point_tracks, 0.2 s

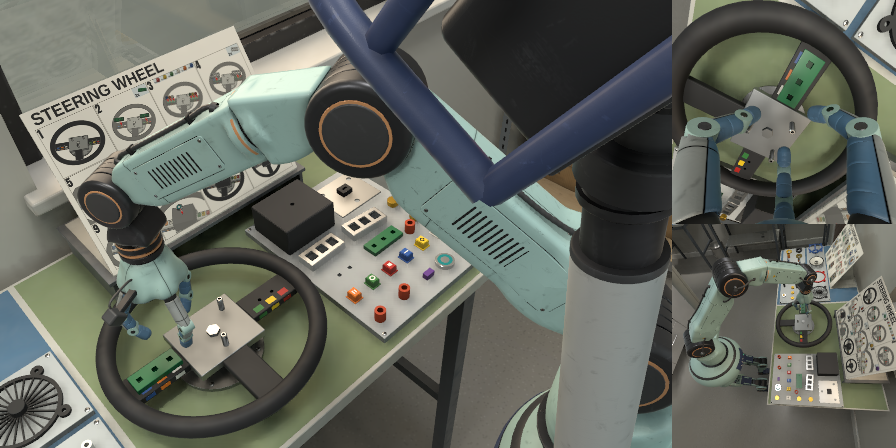R -245 150 911, 8 77 64, -68 -42 60, 61, tips 0 -38 147, 34 19 147, -33 19 147. Base. Camera 823, -5 -73 -68
0: (148.0, 265.6, 0.835)
1: (184.8, 338.4, 0.887)
2: (156.6, 310.0, 0.935)
3: (0.000, -0.038, 0.147)
4: (0.034, 0.019, 0.147)
5: (-0.033, 0.019, 0.147)
base: (0.000, 0.000, 0.000)

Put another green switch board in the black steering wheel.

0: (176.3, 249.9, 0.854)
1: (210.6, 321.2, 0.908)
2: (182.2, 294.4, 0.955)
4: (0.033, 0.019, 0.147)
5: (-0.034, 0.019, 0.147)
